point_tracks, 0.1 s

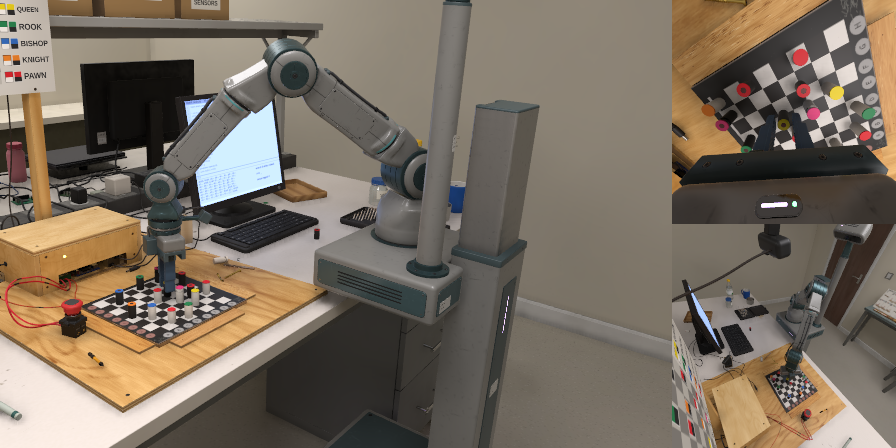R -368 130 1349, -6 95 32, 55 29 -78, 23. Base. Camera 622, 6 -94 -33
0: (164.4, 230.6, 1.311)
1: (162.8, 278.9, 1.366)
2: (169.6, 286.2, 1.332)
base: (0.000, 0.000, 0.000)

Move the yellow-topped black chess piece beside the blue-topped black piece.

0: (164.4, 230.5, 1.312)
1: (164.6, 280.7, 1.358)
2: (167.8, 284.2, 1.342)
